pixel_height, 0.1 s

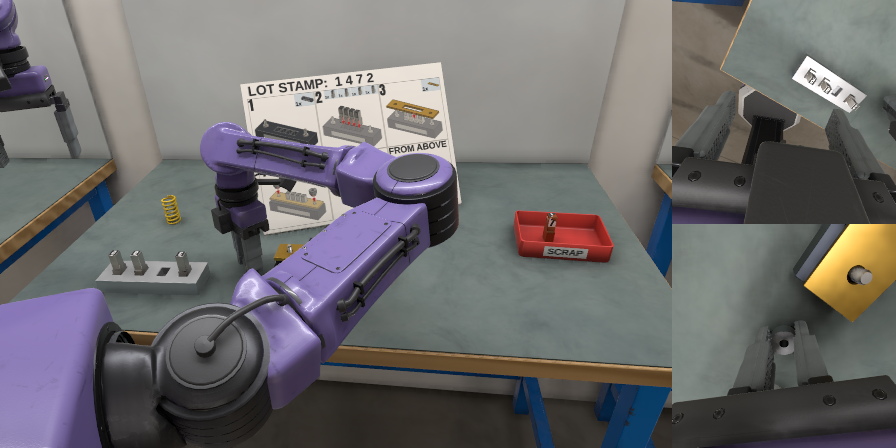R -181 495 712, 0 100 0, 61 0 -80, 23. L -474 270 703, 0 100 0, 97 0 25, 94. Camera 519, -3 52 86, 100 5 0

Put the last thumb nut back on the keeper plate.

R248247049500500500477 L037152249
